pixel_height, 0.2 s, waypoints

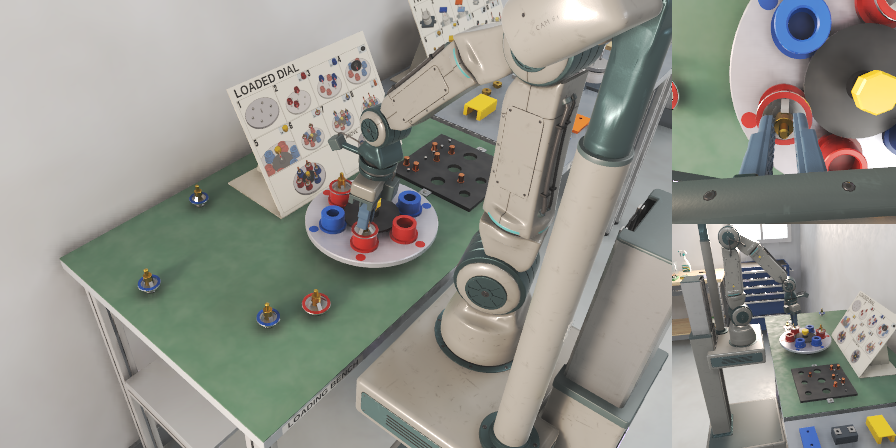R 60 771 929, -12 99 6, 44 0 90, 16. Base. Camera 885, 0 64 76, 100 0 0

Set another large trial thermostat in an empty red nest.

R365218113500500500507 B500500500
